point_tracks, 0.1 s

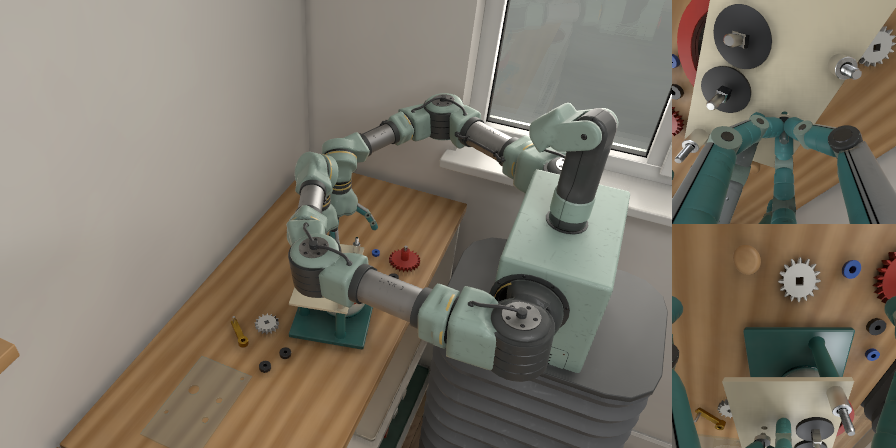R 7 29 1590, 0 77 63, 74 43 -52, 142, tips 0 -96 138, 83 48 138, -84 48 138. L -42 70 1488, 0 76 65, -72 45 -53, 2, tips 0 9 146, 8 -4 146, -9 -5 146. Base. Camera 2039, 0 -77 -64
0: (338.0, 196.5, 1.514)
1: (314.4, 220.8, 1.632)
2: (362.1, 248.7, 1.548)
3: (0.000, -0.096, 0.138)
4: (0.083, 0.048, 0.138)
5: (-0.084, 0.048, 0.138)
10: (316.4, 213.5, 1.410)
11: (313.9, 254.8, 1.482)
12: (320.9, 250.3, 1.494)
13: (0.000, 0.009, 0.146)
14: (0.008, -0.004, 0.146)
15: (-0.009, -0.005, 0.146)
base: (0.000, 0.000, 0.000)

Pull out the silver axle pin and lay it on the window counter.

0: (338.1, 197.5, 1.513)
1: (314.8, 221.1, 1.632)
2: (362.4, 249.4, 1.549)
5: (-0.080, 0.046, 0.140)
10: (316.3, 212.8, 1.408)
11: (314.3, 254.1, 1.481)
12: (320.5, 250.1, 1.491)
13: (0.000, -0.002, 0.140)
14: (-0.008, 0.004, 0.136)
15: (0.006, 0.004, 0.136)
